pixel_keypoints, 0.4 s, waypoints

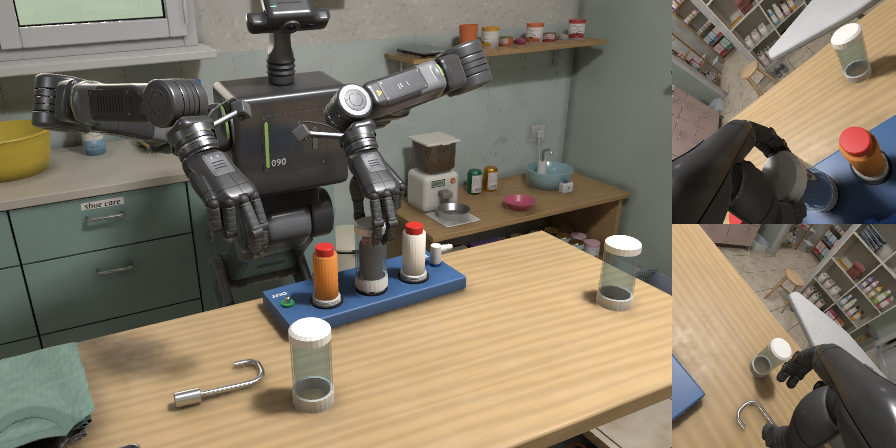R -141 27 911, 4 92 39, 70 26 -67, 50, tips 15 14 124, 24 79 126, 6 80 125, -10 40 66, -21 39 59. L 61 14 1082, 3 92 38, -46 -33 83, 49, tips 15 -13 124, 24 -77 125, 6 -77 125, -10 -43 56, -22 -42 51. Camera 576, -3 -92 -39

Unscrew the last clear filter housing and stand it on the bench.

R395409500391516499417535502t500500500i500500500m500500500r500500501l500499500 L532412501521505489547516513t503465491i498519496m500518494r500501500l501500500
